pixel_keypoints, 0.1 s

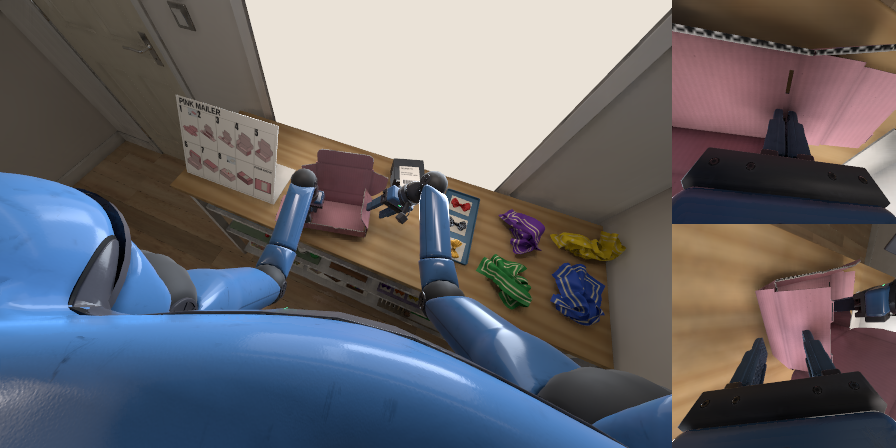R 140 -47 854, -59 28 76, -79 -41 -46, 51. L -87 -62 946, 4 30 95, -98 -19 10, 7. Camera 824, 0 -47 -88

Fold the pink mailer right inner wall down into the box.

R564460504543484501531473508 L472458507475476506479477507
